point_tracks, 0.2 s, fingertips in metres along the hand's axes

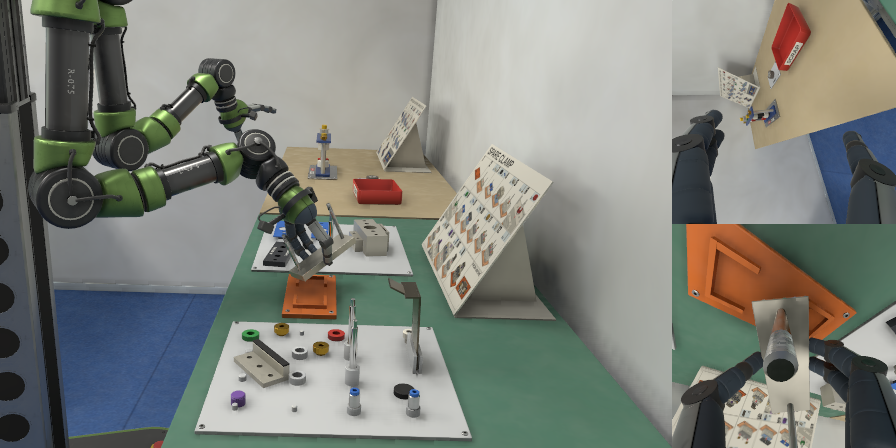R -35 63 1219, 36 83 42, -60 -15 79, 43, tips 0 -29 144, 12 32 146, -12 32 146. L -222 -268 1798, 53 31 79, -35 93 -13, 126, tips 0 75 145, 12 -74 147, -12 -74 147. Base. Camera 1282, 4 -96 -28
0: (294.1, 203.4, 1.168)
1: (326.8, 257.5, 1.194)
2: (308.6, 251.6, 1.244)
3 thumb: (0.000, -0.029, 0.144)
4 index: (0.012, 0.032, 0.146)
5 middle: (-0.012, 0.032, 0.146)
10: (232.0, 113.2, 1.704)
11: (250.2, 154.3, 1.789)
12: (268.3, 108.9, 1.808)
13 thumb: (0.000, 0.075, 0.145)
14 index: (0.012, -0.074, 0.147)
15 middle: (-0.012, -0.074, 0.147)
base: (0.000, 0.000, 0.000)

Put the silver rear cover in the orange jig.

0: (300.4, 203.0, 1.160)
1: (325.0, 259.6, 1.192)
2: (304.5, 258.2, 1.218)
3 thumb: (0.000, 0.006, 0.128)
4 index: (0.012, 0.000, 0.136)
5 middle: (-0.012, 0.001, 0.136)
10: (232.0, 113.2, 1.704)
11: (250.1, 154.3, 1.789)
12: (268.3, 108.9, 1.808)
